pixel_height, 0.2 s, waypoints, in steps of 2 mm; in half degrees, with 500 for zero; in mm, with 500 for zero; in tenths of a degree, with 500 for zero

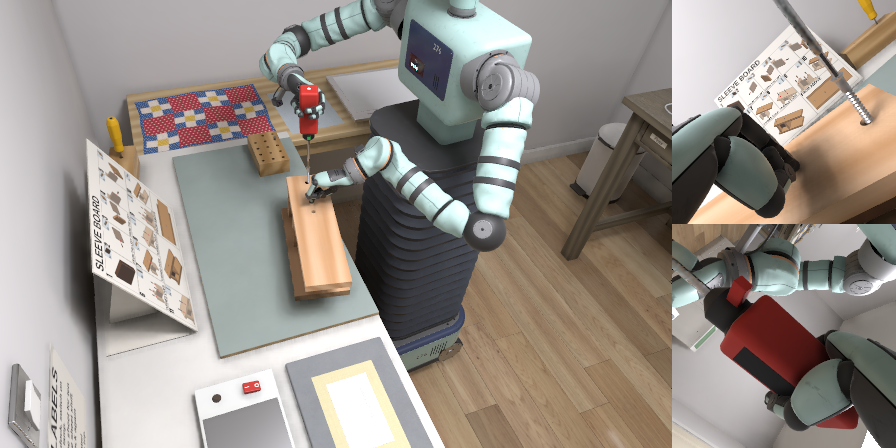R -38 646 992, -14 8 -99, 99 -6 -14, 5, tips 14 32 101, 17 54 102, 4 45 97. L -13 861 948, -38 93 -3, 87 37 33, 0, tips 18 -37 68, 14 -42 105, 5 -37 62. Base. Camera 1867, 3 70 71, 100 -5 0

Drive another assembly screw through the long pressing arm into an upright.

R303115609501500500495t503524489i499482494m500498499 L312203497500500498500t500500500i499497500m500500500 B500500500
